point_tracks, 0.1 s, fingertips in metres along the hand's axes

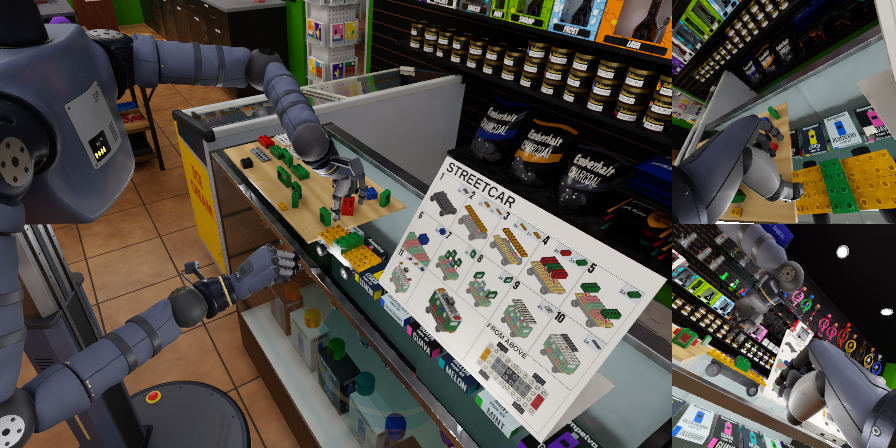R -77 89 915, 77 18 61, 45 -83 -32, 0, tips 21 44 80, 18 47 124, 6 43 74, -10 40 66, -22 39 60. L 30 -38 1054, 0 82 57, -66 43 -62, 49, tips 15 -3 124, 15 -90 125, 6 -44 74, -10 -40 66, -21 -39 60. Base. Camera 674, 0 -82 -58
0: (242.6, 259.5, 0.842)
1: (294.4, 271.6, 0.918)
2: (298.6, 263.6, 0.912)
3 thumb: (0.021, 0.044, 0.080)
4 index: (0.018, 0.047, 0.124)
5 middle: (0.006, 0.043, 0.074)
6 ring: (-0.010, 0.040, 0.066)
7 little: (-0.022, 0.039, 0.060)
10: (349.0, 159.7, 0.986)
11: (338.4, 212.8, 1.033)
12: (357.5, 200.7, 1.075)
13 thumb: (0.015, -0.003, 0.124)
14 index: (0.015, -0.090, 0.125)
15 middle: (0.006, -0.044, 0.074)
16 ring: (-0.010, -0.040, 0.066)
17 little: (-0.021, -0.039, 0.060)
base: (0.000, 0.000, 0.000)

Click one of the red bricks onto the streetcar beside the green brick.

0: (242.6, 259.7, 0.842)
1: (294.3, 271.8, 0.918)
2: (298.6, 263.7, 0.912)
3 thumb: (0.021, 0.045, 0.080)
4 index: (0.017, 0.048, 0.125)
10: (349.2, 153.2, 1.011)
11: (340.8, 206.0, 1.056)
12: (355.5, 192.7, 1.104)
